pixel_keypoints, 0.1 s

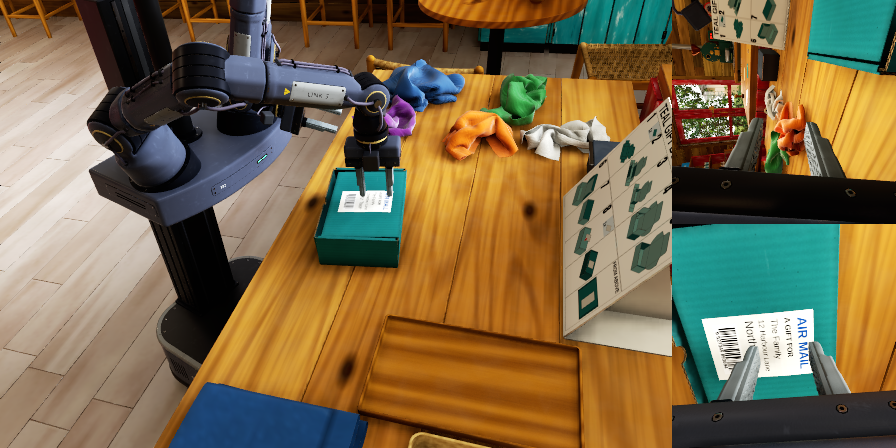R 86 -74 1199, 11 77 62, 98 1 -20, 47. L -4 -246 1318, 96 28 2, -22 72 66, 40. Base. Camera 808, -9 -77 -63

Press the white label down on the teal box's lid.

R535377502 B500500500
